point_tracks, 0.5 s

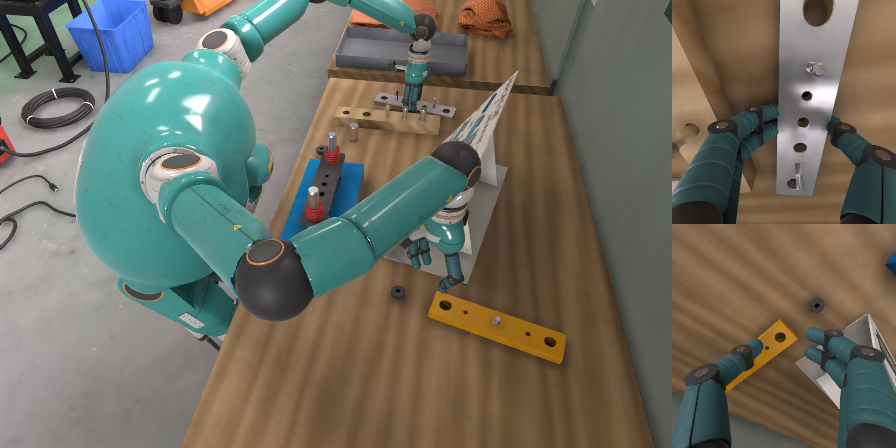R 169 84 830, 2 70 71, -46 -63 63, 45, tips 0 -32 146, 12 31 147, -12 30 147. L 229 -352 1424, 0 72 69, 41 -63 66, 47, tips 0 53 145, 12 -11 147, -12 -11 147. Base. Camera 784, -1 -70 -71
0: (441.3, 222.9, 0.745)
1: (442.7, 284.4, 0.809)
2: (420.8, 258.7, 0.851)
3: (0.000, -0.032, 0.146)
4: (0.012, 0.031, 0.147)
5: (-0.012, 0.030, 0.147)
10: (416.1, 67.8, 1.341)
11: (414.7, 100.6, 1.446)
12: (407.9, 111.0, 1.402)
13: (0.000, 0.053, 0.145)
14: (0.012, -0.011, 0.147)
15: (-0.012, -0.011, 0.147)
base: (0.000, 0.000, 0.000)

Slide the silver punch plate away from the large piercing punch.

0: (440.9, 222.8, 0.745)
1: (442.4, 284.5, 0.809)
2: (420.4, 258.6, 0.851)
4: (0.012, 0.032, 0.146)
5: (-0.012, 0.031, 0.147)
10: (390.8, 62.8, 1.359)
11: (390.3, 96.5, 1.460)
12: (384.6, 104.5, 1.425)
13: (0.000, 0.012, 0.138)
14: (0.012, 0.015, 0.132)
15: (-0.012, 0.016, 0.132)
